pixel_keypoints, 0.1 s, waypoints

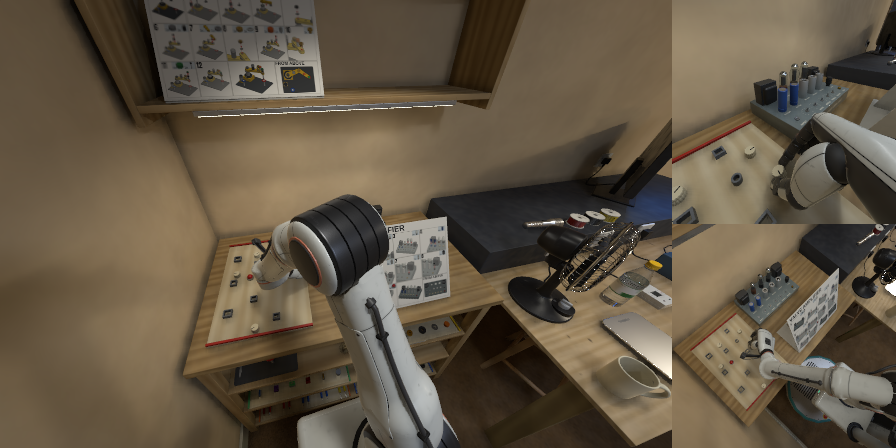R -180 168 916, -35 41 85, 78 -38 50, 8, tips 22 46 176, 22 87 178, 9 64 89, -15 61 80, -31 60 72. Base. Camera 1545, 0 -79 -61

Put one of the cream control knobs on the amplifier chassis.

R461548502454562505457559498t501507498i500494499m500500500r500500500l501500500 B500500500
